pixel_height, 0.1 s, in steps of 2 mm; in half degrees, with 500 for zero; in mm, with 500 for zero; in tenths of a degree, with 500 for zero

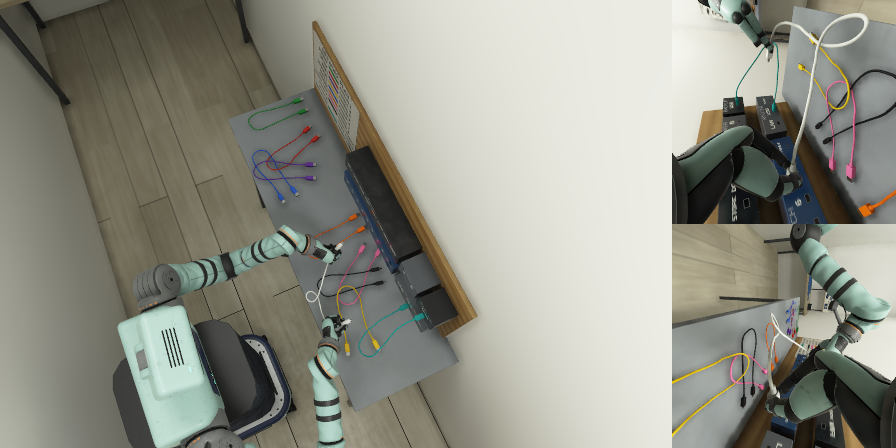R 53 1575 263, 63 69 35, -45 -4 89, 2, tips 15 28 105, 13 47 106, 5 38 53. L 33 1552 492, 50 71 50, -71 0 70, 2, tips 14 -28 104, 13 -47 105, 5 -38 53. Base. Camera 2576, 2 94 35, 100 -2 0

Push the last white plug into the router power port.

R342321501500500500498t499517494i502486495m500500500 L336248512500500500498t499488496i502512496m500500500 B499455501
